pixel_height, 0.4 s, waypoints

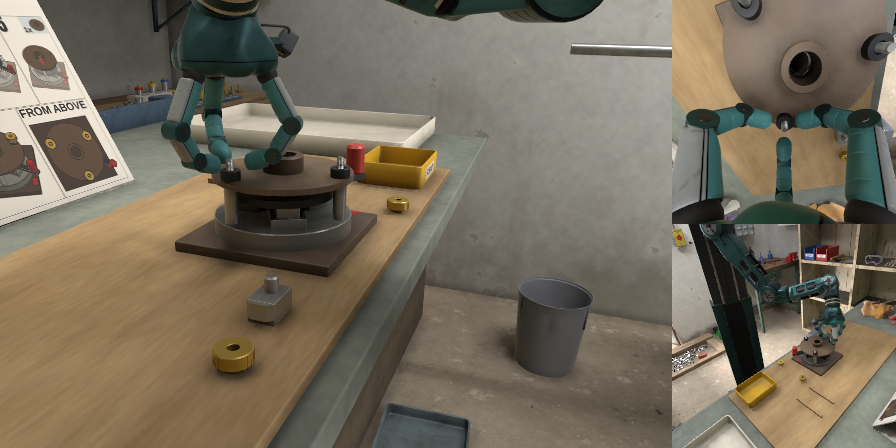R -104 138 546, 0 100 0, 43 0 -90, 31, tips 0 -24 137, 20 12 136, -20 12 136. Base. Camera 237, 1 34 94, 100 -2 0

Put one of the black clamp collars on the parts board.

R229180086500500500501t500501500i500501500m500501500 B500500500
